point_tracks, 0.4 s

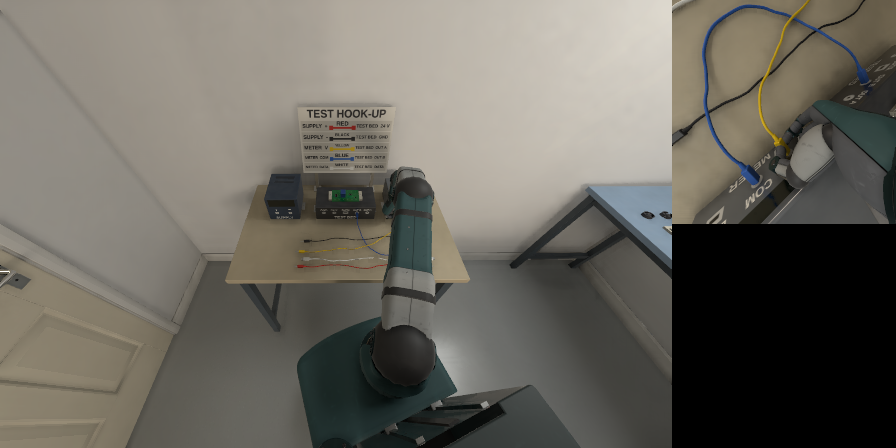R 298 -44 1087, 61 33 72, -77 47 43, 0, tips 20 35 106, 18 57 108, 6 45 63. Base. Head -20 50. Camera 840, 0 -65 -76
0: (385.3, 204.3, 1.001)
1: (398.3, 213.0, 1.082)
2: (394.6, 215.0, 1.091)
3: (0.020, 0.035, 0.106)
4: (0.018, 0.057, 0.108)
5: (0.006, 0.045, 0.063)
base: (0.000, 0.000, 0.000)
head: (-0.348, 0.866)

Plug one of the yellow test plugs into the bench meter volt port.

0: (385.3, 203.7, 1.003)
1: (398.3, 212.3, 1.085)
2: (394.7, 214.3, 1.094)
3: (0.020, 0.051, 0.097)
4: (0.022, 0.042, 0.099)
5: (0.007, 0.045, 0.063)
